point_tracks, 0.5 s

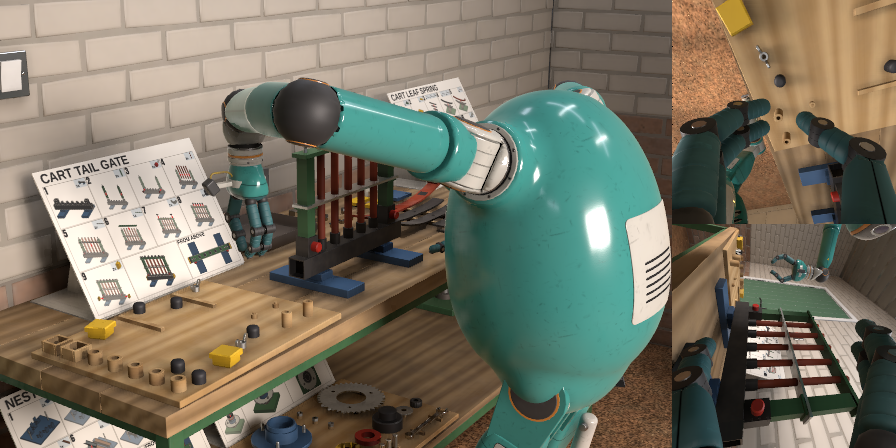R 235 -15 2076, -75 -3 -66, 28 -92 -28, 126, tips 0 -75 146, 12 74 147, -12 74 147. L -151 38 1669, 0 96 28, -61 -22 76, 24, tips 0 20 144, 12 -21 146, -12 -21 146. Base. Camera 1523, -1 -96 -28
0: (481.7, 217.8, 2.155)
1: (434.5, 247.4, 2.096)
2: (455.5, 184.3, 2.055)
3: (0.000, -0.075, 0.146)
4: (0.012, 0.074, 0.147)
5: (-0.012, 0.074, 0.147)
10: (245.1, 177.0, 1.636)
11: (240.4, 242.0, 1.686)
12: (254.1, 248.1, 1.652)
13: (0.000, 0.020, 0.144)
14: (0.012, -0.021, 0.146)
15: (-0.012, -0.021, 0.146)
base: (0.000, 0.000, 0.000)

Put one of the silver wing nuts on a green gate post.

0: (481.7, 217.8, 2.155)
1: (434.4, 247.4, 2.097)
2: (455.5, 184.3, 2.055)
10: (238.2, 212.6, 1.615)
11: (229.1, 278.3, 1.661)
12: (251.7, 283.4, 1.636)
13: (0.000, 0.024, 0.145)
14: (0.012, -0.023, 0.146)
15: (-0.012, -0.022, 0.146)
